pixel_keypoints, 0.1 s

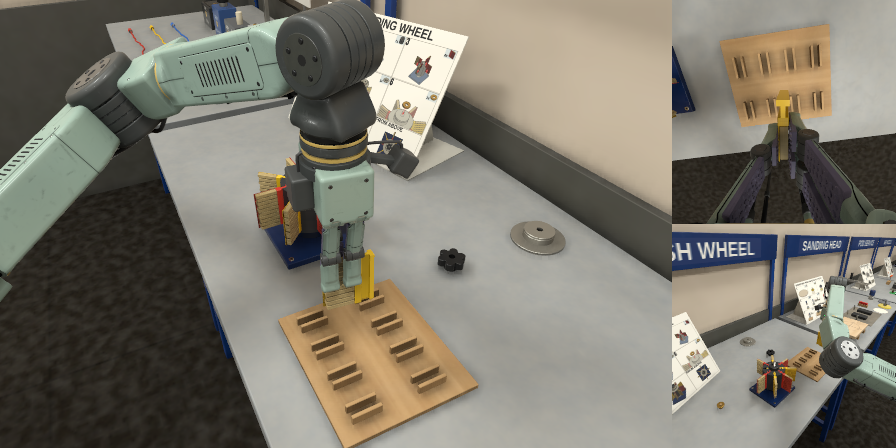R 3 52 554, 3 80 59, 30 56 -77, 8. Base. Camera 1396, -2 -80 -60

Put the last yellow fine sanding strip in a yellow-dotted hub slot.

R493367540497498530496513541
